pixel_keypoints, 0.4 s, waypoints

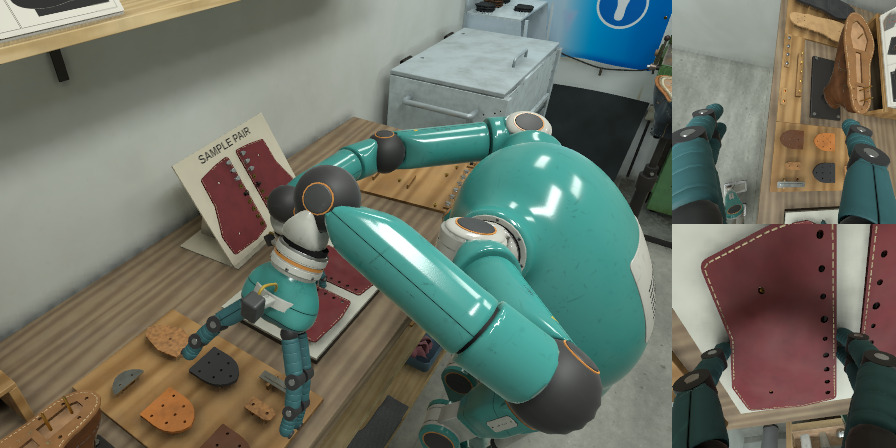R -84 155 1076, 4 82 56, 68 -44 59, 117, tips 0 -68 146, 12 64 148, -12 67 147. L -108 182 572, -42 89 16, -84 -45 31, 126, tips 0 75 145, 12 -74 147, -12 -74 147. Base. Camera 1611, 0 -81 -58

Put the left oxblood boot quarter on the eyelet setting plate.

R456540500435633497484581502t500493500i500508499m500506500 L447599500358685500456789500 B500500500
